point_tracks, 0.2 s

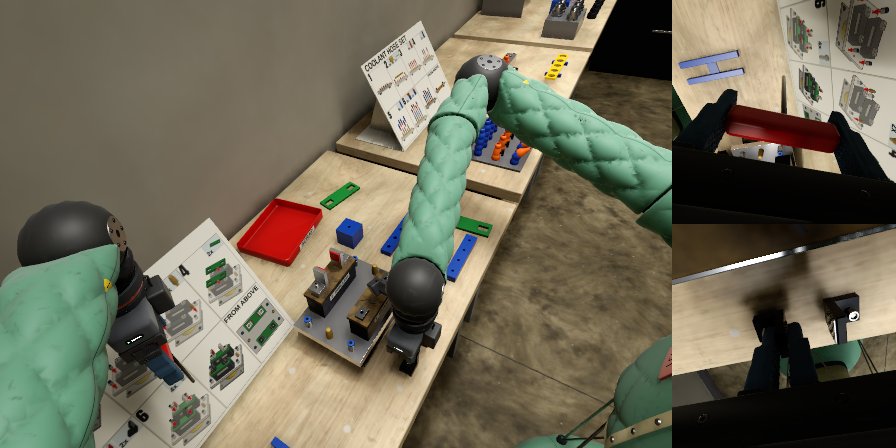R 144 242 726, 12 71 70, 55 -63 55, 10. L -235 169 523, 11 71 70, -53 -55 65, 83. Base. Camera 738, -11 -71 -70
0: (412.7, 316.9, 0.642)
1: (407.6, 357.3, 0.718)
2: (414.5, 344.4, 0.734)
10: (118.8, 295.7, 0.439)
11: (154.4, 319.6, 0.556)
12: (172.5, 377.2, 0.490)
base: (0.000, 0.000, 0.000)

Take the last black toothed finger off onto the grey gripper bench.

0: (412.5, 317.3, 0.643)
1: (408.6, 355.4, 0.722)
2: (413.2, 346.8, 0.733)
10: (118.7, 295.7, 0.439)
11: (156.2, 325.3, 0.548)
12: (170.2, 370.1, 0.497)
